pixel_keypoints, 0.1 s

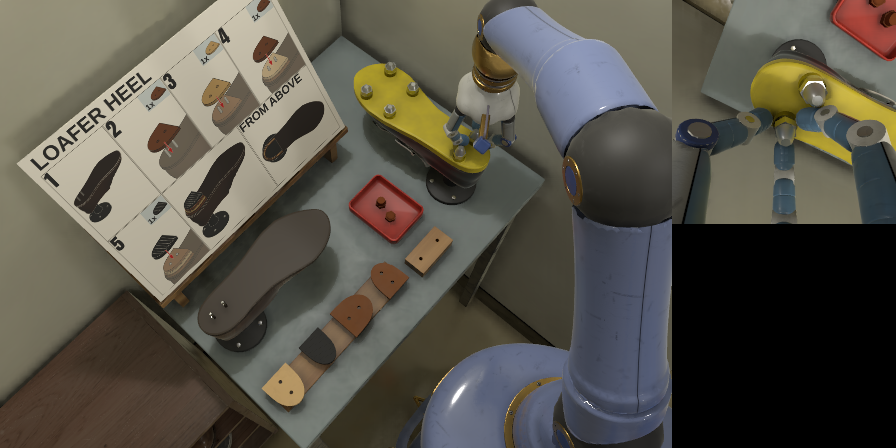R 222 -141 980, 5 40 92, -74 -60 30, 23, tips 0 -20 147, 17 10 147, -17 10 147. Base. Camera 1008, -5 -40 -92

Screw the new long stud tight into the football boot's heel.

R652298500648376501630356499t500505500i495497500m505497500 B500500500
